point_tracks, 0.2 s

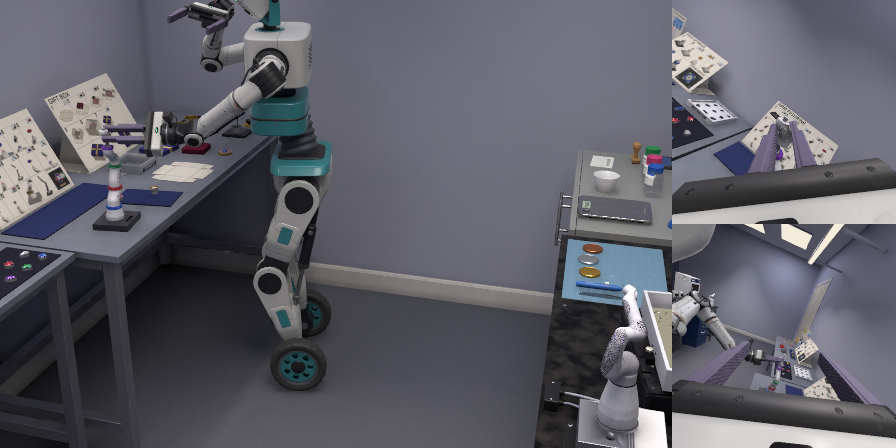R -478 -651 2807, -32 43 -84, -93 -32 19, 128. L -677 -266 2541, -100 0 0, 0 -92 40, 23. Base. Camera 1041, 0 -92 -39
0: (205.1, 15.2, 2.908)
1: (209.1, 29.8, 2.793)
2: (168.4, 17.5, 2.821)
10: (146.6, 133.1, 2.541)
11: (106.9, 126.7, 2.550)
12: (105.3, 139.4, 2.533)
base: (0.000, 0.000, 0.000)

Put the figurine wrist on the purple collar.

10: (146.5, 133.4, 2.541)
11: (106.3, 130.4, 2.545)
12: (105.5, 136.4, 2.537)
